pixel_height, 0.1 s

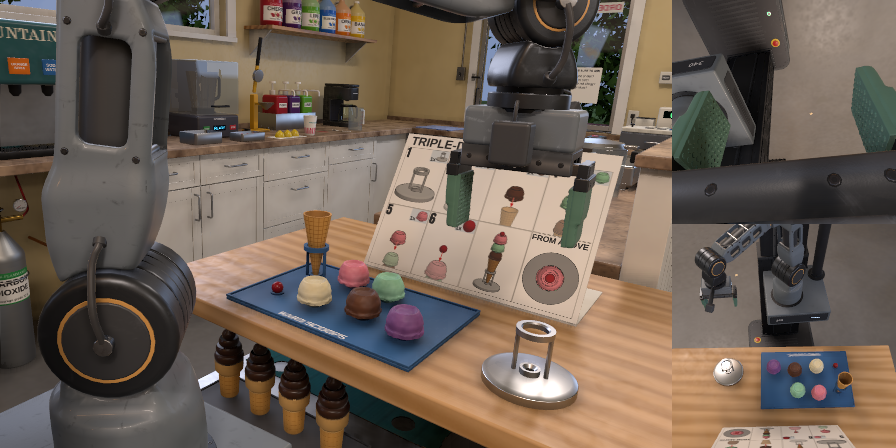R 171 122 482, 0 100 0, 84 0 -54, 94. Base. Camera 374, 1 26 96, 100 -4 0

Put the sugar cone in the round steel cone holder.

R481213248500500500496 B500500500
